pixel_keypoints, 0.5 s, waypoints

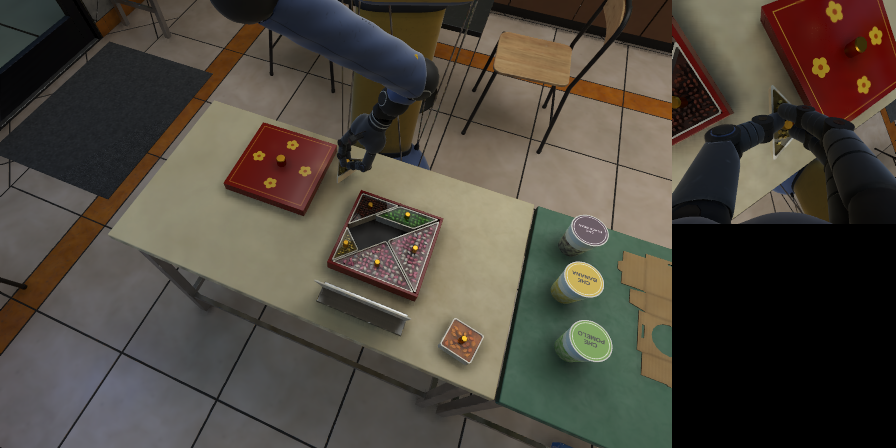R 38 -186 1153, -40 44 81, -55 -82 17, 0, tips 0 -11 174, 15 1 175, -15 17 178. Base. Camera 1817, 0 -48 -88

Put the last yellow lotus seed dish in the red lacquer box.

R530367495513409496510401496t500517492i500491496m500481493 B500500500
